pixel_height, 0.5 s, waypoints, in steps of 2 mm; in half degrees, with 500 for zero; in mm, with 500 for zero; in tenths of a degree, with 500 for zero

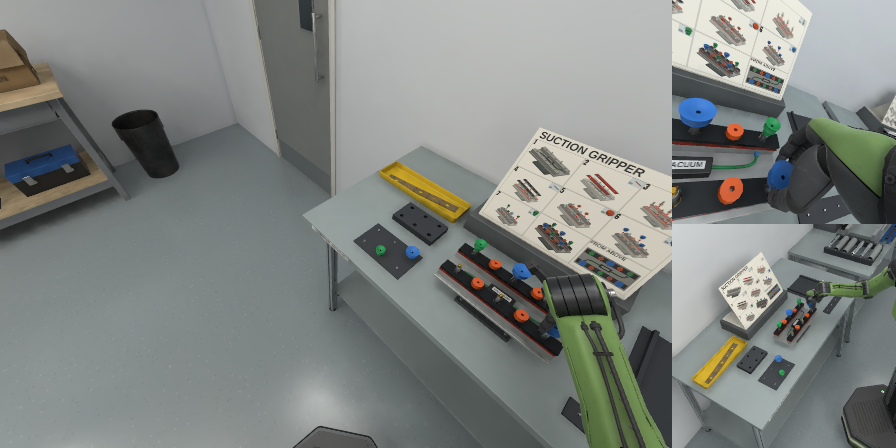R 480 598 235, 0 100 0, 99 0 13, 31, tips 16 23 125, 24 68 126, 6 69 126, -11 43 56. Base. Camera 1598, 0 74 67, 100 0 0

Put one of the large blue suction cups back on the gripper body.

R551328493499495500483t502537486i498483495m499481492r500499500 B500500500
